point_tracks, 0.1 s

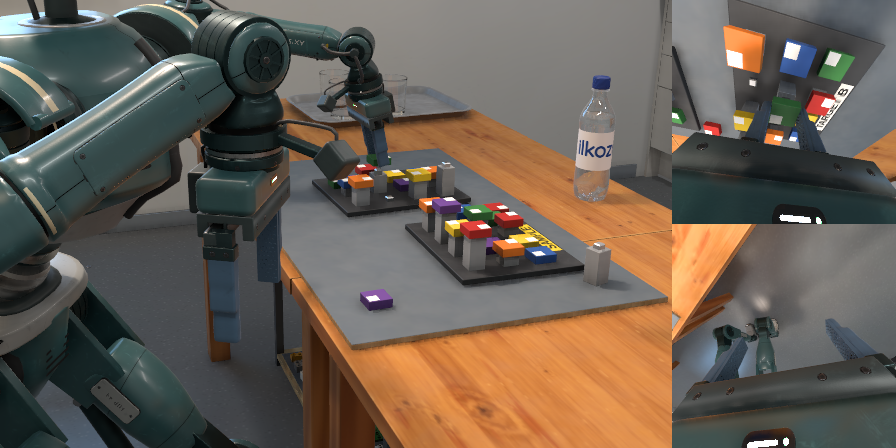R -74 62 789, 0 94 35, -21 34 -92, 110. L 78 -126 1698, 20 89 41, -34 -33 88, 35. Base. Camera 1308, 0 -94 -35
0: (243.7, 160.7, 0.747)
1: (269.4, 265.5, 0.848)
2: (224.4, 328.4, 0.729)
10: (364.9, 93.9, 1.649)
11: (371.4, 151.4, 1.723)
12: (382.8, 159.3, 1.674)
base: (0.000, 0.000, 0.000)

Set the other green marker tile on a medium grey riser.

0: (243.8, 160.8, 0.747)
1: (269.4, 265.5, 0.848)
2: (224.5, 328.5, 0.729)
10: (364.8, 95.8, 1.650)
11: (372.2, 153.8, 1.719)
12: (381.7, 160.5, 1.678)
